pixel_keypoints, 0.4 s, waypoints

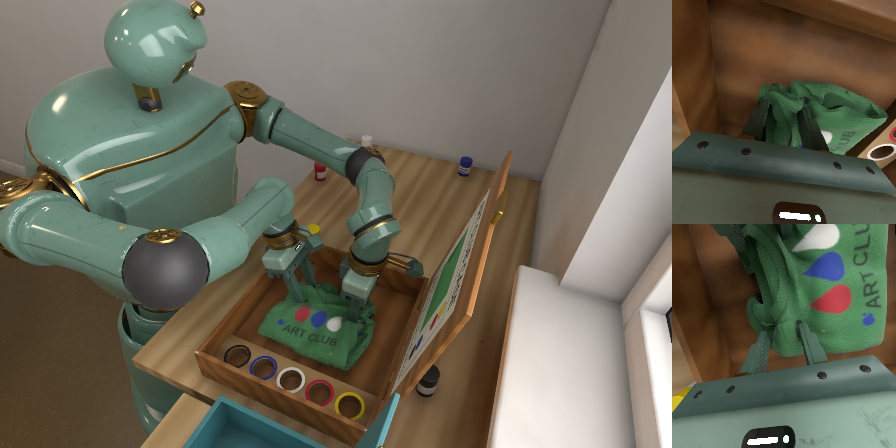R -64 132 852, 28 83 49, -42 56 -72, 41. L 45 163 812, -8 76 64, -42 56 -72, 42. Base. Camera 672, 1 -78 -63

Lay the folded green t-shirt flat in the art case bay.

R451522507478575510462609502 L531557507516639503530601511 B500500500
